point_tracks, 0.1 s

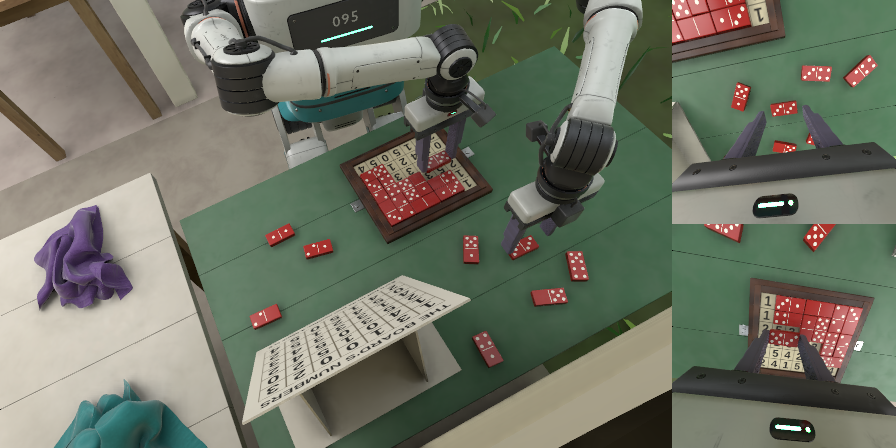R 200 -131 883, 11 47 87, -89 43 -12, 54. L 340 22 789, 12 46 88, 91 -40 9, 69. Base. Camera 1574, -12 -47 -88
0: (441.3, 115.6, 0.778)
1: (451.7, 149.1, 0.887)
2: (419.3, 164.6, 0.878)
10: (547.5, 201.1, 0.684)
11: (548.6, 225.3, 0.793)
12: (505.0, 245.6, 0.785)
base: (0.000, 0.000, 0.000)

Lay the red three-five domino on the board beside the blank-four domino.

0: (441.2, 116.6, 0.779)
1: (449.5, 151.0, 0.888)
2: (421.4, 164.4, 0.880)
10: (547.1, 201.6, 0.685)
11: (548.3, 225.7, 0.794)
12: (504.7, 245.9, 0.786)
